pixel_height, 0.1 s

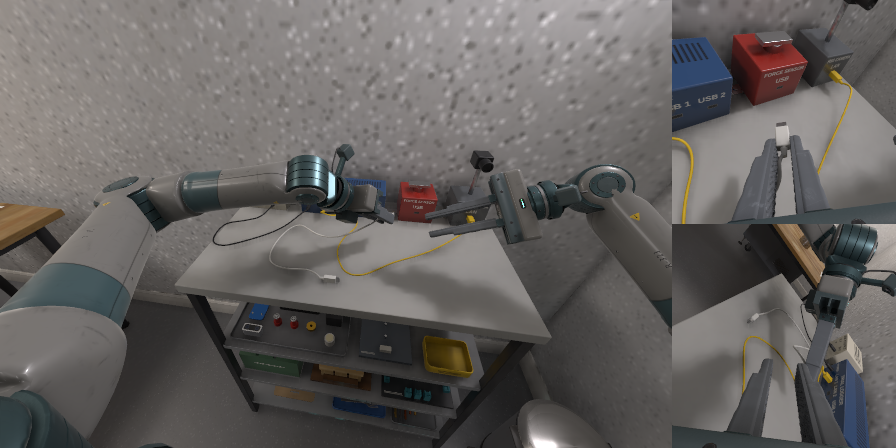R 202 312 417, -89 42 18, -15 -64 75, 26. L 122 359 508, 66 62 42, 73 -38 -57, 15. Base. Head 20 36. Camera 452, 0 60 80, 100 0 0

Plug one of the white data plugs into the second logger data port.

R433231129495503500500 L381217082510480512485 B500500500
